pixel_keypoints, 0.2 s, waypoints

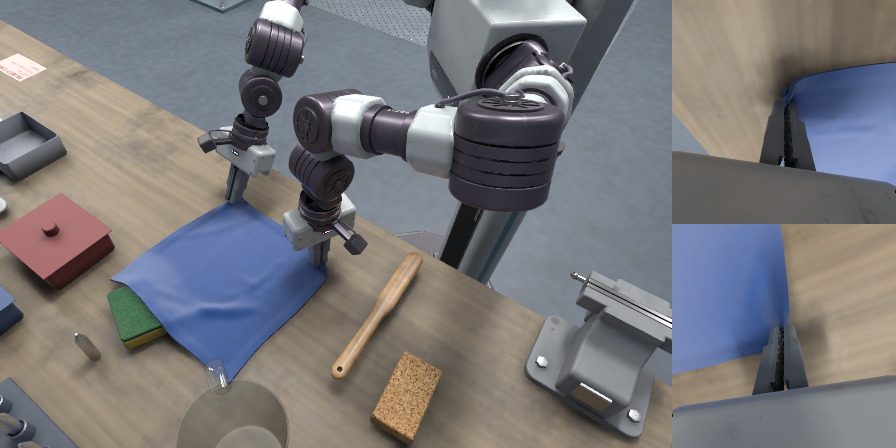R -205 -41 871, -32 83 46, -76 -52 39, 4. L -32 69 792, -5 65 76, -87 35 -36, 4. Camera 652, 5 -65 -76

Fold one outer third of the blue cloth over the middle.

R412372516404460513394450515 L489469524482539523491533521
